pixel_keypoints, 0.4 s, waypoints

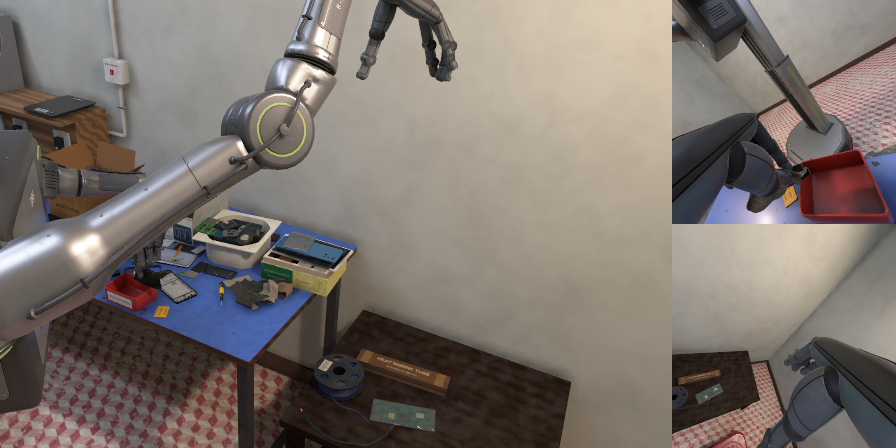R 110 -260 978, -7 88 48, 94 -10 32, 114, tips 18 -13 147, 25 124 148, 5 125 149, -15 125 145, -33 123 122. L -548 134 1635, -7 94 32, 7 -32 95, 0, tips 13 -47 148, 20 -62 150, 8 -54 75, -12 -51 66, -26 -49 60. Camera 1054, 7 -87 -48

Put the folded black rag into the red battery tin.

R573158500527271500599269500 L283507516286563516282567516t509468486i506533483m500500500r500500500l500500500
